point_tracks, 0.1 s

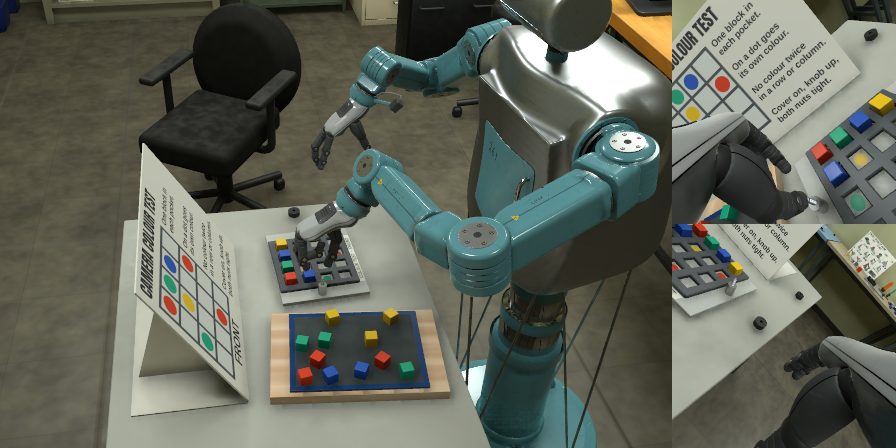R 20 -151 1780, 9 78 62, -95 25 -18, 96, tips 15 -12 123, 21 106 124, 4 106 125. L -36 73 1469, -2 80 60, 96 -14 23, 14, tips 15 -26 124, 15 -67 125, 6 -43 71. Base. Camera 1024, 2 -80 -60
0: (339.2, 110.6, 1.705)
1: (367.8, 150.5, 1.790)
2: (319.3, 162.6, 1.769)
3: (0.015, -0.012, 0.123)
4: (0.021, 0.106, 0.124)
5: (0.004, 0.106, 0.125)
10: (316.5, 209.7, 1.398)
11: (324.7, 260.4, 1.473)
12: (307.2, 263.1, 1.465)
13: (0.015, -0.026, 0.124)
14: (0.015, -0.067, 0.125)
15: (0.006, -0.043, 0.071)
base: (0.000, 0.000, 0.000)

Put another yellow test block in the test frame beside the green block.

0: (339.4, 110.6, 1.705)
1: (368.0, 150.5, 1.790)
2: (319.4, 162.7, 1.769)
10: (327.8, 224.4, 1.358)
11: (335.9, 275.4, 1.434)
12: (318.6, 279.1, 1.425)
14: (0.015, -0.068, 0.125)
15: (0.006, -0.043, 0.073)
